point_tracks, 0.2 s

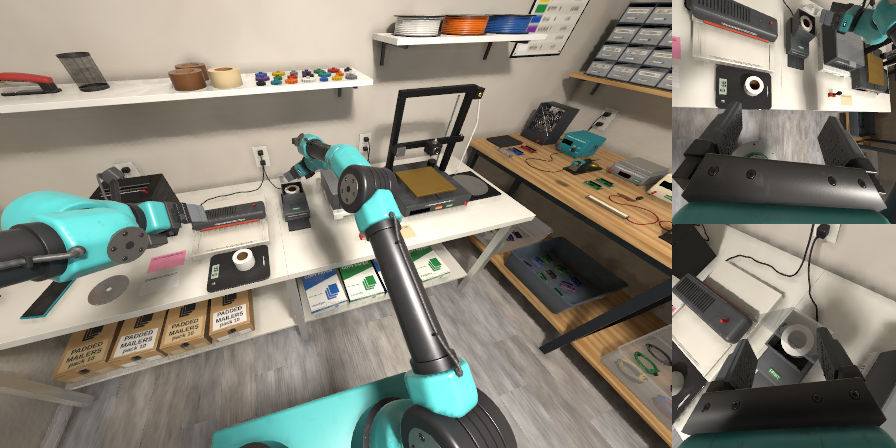R -181 -223 966, -70 16 70, 49 -61 63, 74. L -345 -4 497, 16 -3 99, 93 -32 -16, 94. Camera 725, 0 -72 -70
0: (310.4, 161.7, 0.883)
1: (286.3, 176.6, 0.937)
2: (299.4, 166.5, 0.996)
10: (118.8, 222.4, 0.378)
11: (200.6, 212.5, 0.487)
12: (158.5, 229.1, 0.506)

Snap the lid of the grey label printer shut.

0: (309.2, 162.0, 0.882)
1: (287.5, 181.4, 0.935)
2: (299.2, 170.7, 0.997)
10: (118.9, 222.3, 0.378)
11: (200.7, 212.5, 0.487)
12: (158.5, 229.1, 0.506)
